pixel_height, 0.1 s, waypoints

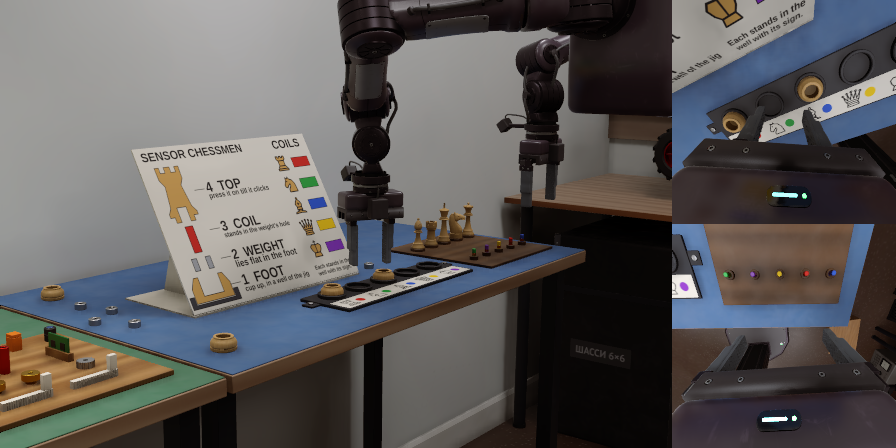R 418 304 1984, 0 100 0, 58 0 82, 110. L 62 375 1724, 0 100 0, 94 0 35, 54. Base. Camera 429, 0 18 98, 100 0 0

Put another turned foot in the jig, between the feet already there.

R537196126500500500500 L346263057500498500500
